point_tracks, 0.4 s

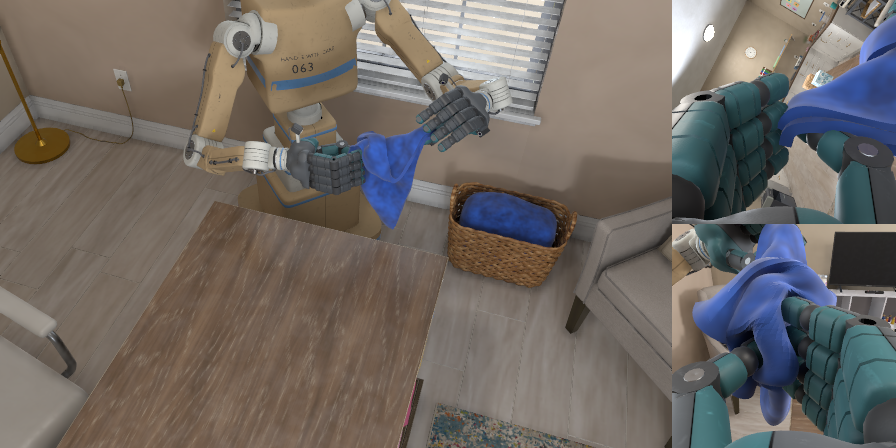R 50 -152 1649, 98 10 -19, -20 71 -67, 6, tips 0 -25 179, 43 7 183, 14 7 183, -14 7 183, -43 7 183. L 233 -219 1532, -70 46 -55, -39 40 83, 3, tips 0 22 181, 43 -6 184, 14 -6 184, -14 -6 184, -43 -6 184. Camera 2145, 0 -68 -73
0: (309.2, 160.2, 1.672)
1: (355.4, 160.7, 1.658)
2: (353.5, 167.4, 1.640)
3: (0.000, -0.025, 0.179)
4: (0.043, 0.007, 0.183)
5: (0.014, 0.007, 0.183)
6: (-0.014, 0.007, 0.183)
7: (-0.043, 0.007, 0.183)
10: (462.1, 113.0, 1.598)
11: (430.1, 133.6, 1.541)
12: (435.0, 128.7, 1.522)
13: (0.000, 0.022, 0.181)
14: (0.043, -0.006, 0.184)
15: (0.014, -0.006, 0.184)
16: (-0.014, -0.006, 0.184)
17: (-0.043, -0.006, 0.184)

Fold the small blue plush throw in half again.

0: (311.8, 145.5, 1.620)
1: (358.7, 152.4, 1.607)
2: (356.7, 157.4, 1.593)
3: (0.000, -0.001, 0.170)
4: (0.043, -0.003, 0.179)
5: (0.014, -0.003, 0.179)
6: (-0.014, -0.003, 0.179)
7: (-0.043, -0.003, 0.179)
10: (465.3, 132.1, 1.645)
11: (440.8, 153.8, 1.574)
12: (446.1, 150.0, 1.559)
13: (0.000, 0.019, 0.180)
14: (0.043, -0.005, 0.183)
15: (0.014, -0.005, 0.183)
16: (-0.014, -0.005, 0.183)
17: (-0.043, -0.005, 0.183)
